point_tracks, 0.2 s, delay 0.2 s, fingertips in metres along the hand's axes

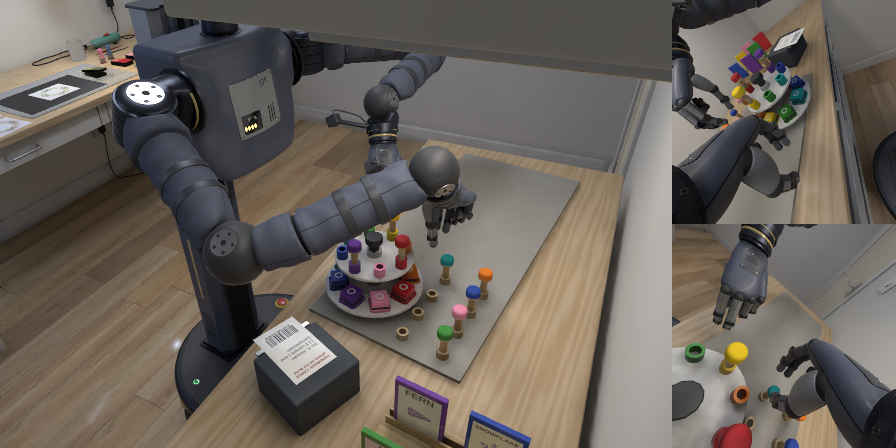R 185 15 927, 6 79 62, 45 -57 69, 31, tips 15 24 124, 24 70 125, 6 69 126, -10 40 66, -21 39 59. L 88 -32 1089, 4 82 57, -1 -57 82, 41, tips 16 -19 124, 23 -74 125, 6 -75 125, -10 -41 66, -22 -38 59. Base. Camera 1479, -4 -82 -58
0: (441.6, 175.5, 0.853)
1: (432.4, 239.7, 0.910)
2: (441.2, 223.4, 0.945)
3 thumb: (0.015, 0.024, 0.124)
4 index: (0.024, 0.070, 0.125)
5 middle: (0.006, 0.069, 0.126)
6 ring: (-0.010, 0.040, 0.066)
7 little: (-0.021, 0.039, 0.059)
10: (376.8, 157.8, 1.020)
11: (375.3, 200.4, 1.113)
12: (377.6, 216.2, 1.064)
13 thumb: (0.016, -0.019, 0.124)
14 index: (0.023, -0.074, 0.125)
15 middle: (0.006, -0.075, 0.125)
16 ring: (-0.010, -0.041, 0.066)
17 little: (-0.022, -0.038, 0.059)
base: (0.000, 0.000, 0.000)

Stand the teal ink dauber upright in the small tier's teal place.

0: (452.5, 196.1, 0.871)
1: (442.9, 258.1, 0.926)
2: (451.1, 241.6, 0.961)
7 little: (-0.021, 0.040, 0.059)
10: (376.8, 157.8, 1.020)
11: (375.3, 200.4, 1.113)
12: (377.6, 216.1, 1.064)
13 thumb: (0.015, -0.019, 0.124)
17 little: (-0.021, -0.038, 0.059)
